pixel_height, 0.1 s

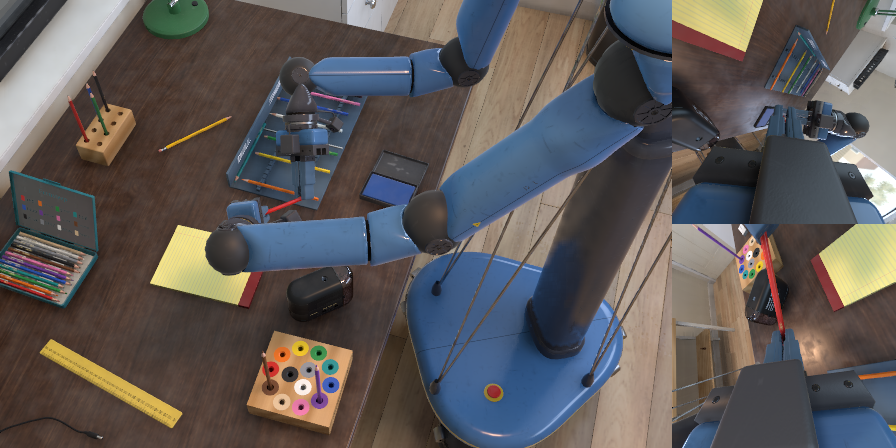R -89 1215 931, 3 66 -75, -80 46 38, 6. L -165 1160 840, 11 64 76, -13 -75 65, 6. Base. Camera 1357, -2 82 58, 100 2 0

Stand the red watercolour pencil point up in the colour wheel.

R303192142499500500511 L259214197500500500494 B500500500
